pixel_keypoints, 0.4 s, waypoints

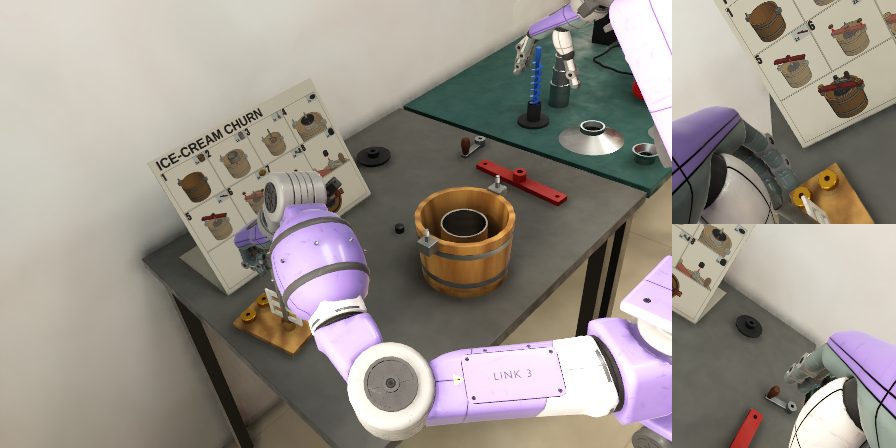R 389 -276 1054, 14 78 61, -64 -40 66, 96, tips 15 -12 123, 21 106 124, 4 106 125, -13 107 122. L -104 78 956, 14 78 61, 80 27 -53, 29, tips 15 -26 124, 24 -70 125, 6 -69 125, -10 -40 65. Base. Camera 1557, -14 -78 -61

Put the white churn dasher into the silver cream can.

R713179500 L422483501448573502428562499t500498500i500503500m500503500r500499500
